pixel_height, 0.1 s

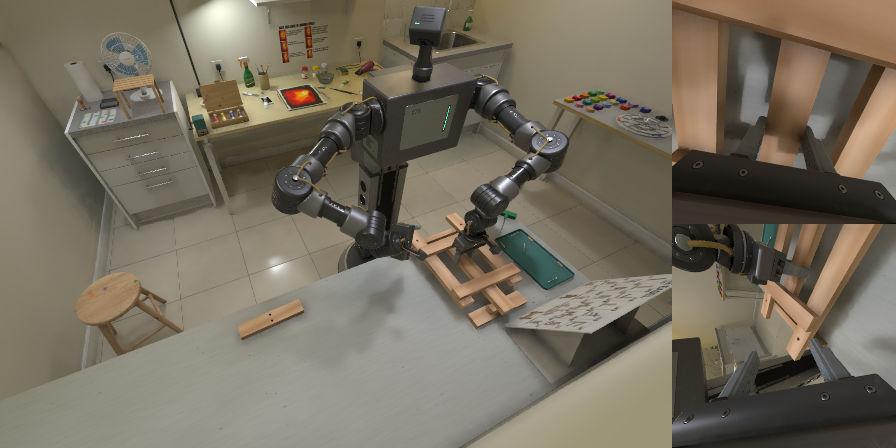R 250 785 668, 60 57 57, -15 77 -61, 70. L 450 908 678, 1 100 -1, -92 0 -40, 47. Base. Camera 975, -1 73 69, 100 2 0

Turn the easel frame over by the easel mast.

R414238191 L461257067500500500490 B500500500
